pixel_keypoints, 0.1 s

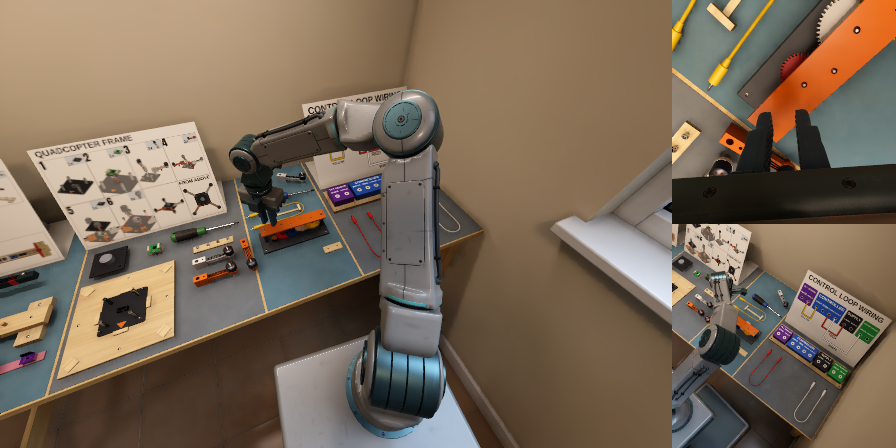R -195 -10 741, 0 65 76, 95 24 -20, 19. Base. Camera 643, 0 -66 -75

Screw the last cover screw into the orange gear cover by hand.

R418450498421497490435495506 B500500500
